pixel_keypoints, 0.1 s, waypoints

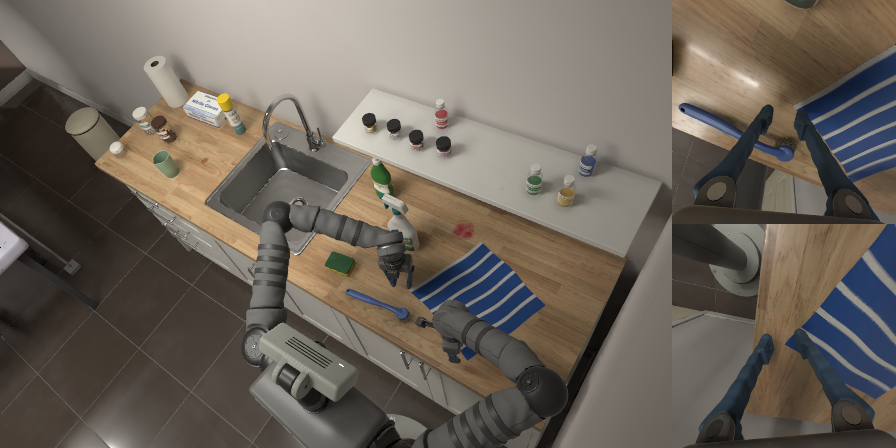R 358 380 1562, 23 54 81, 24 -84 49, 34. L 216 191 1724, 23 53 81, 94 8 -32, 34. Camera 2527, -23 -53 -81

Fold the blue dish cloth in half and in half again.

R619668501619702501622676501 L562560502574587502558584502
